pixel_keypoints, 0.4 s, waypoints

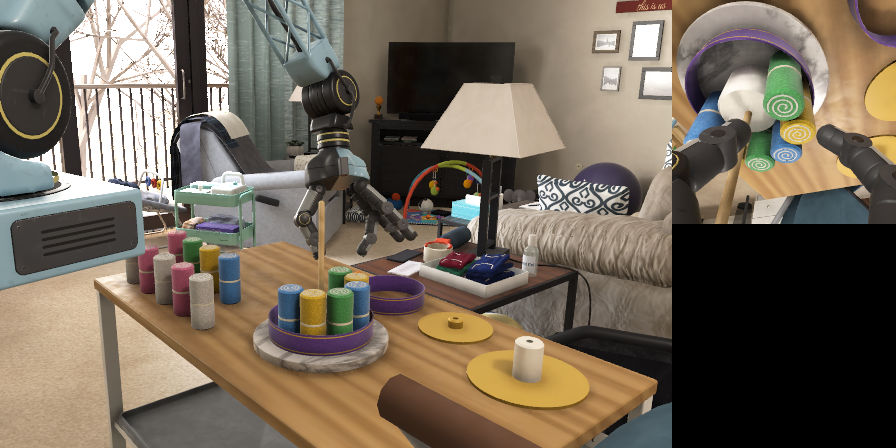R 9 39 1120, 7 100 -6, 97 -5 25, 58, tips 0 -41 176, 30 125 157, 0 40 178, -30 124 157. Camera 473, 1 -97 -24

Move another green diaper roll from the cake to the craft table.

R498474514481574513524569514t500500500i500500500m500500500r500500500
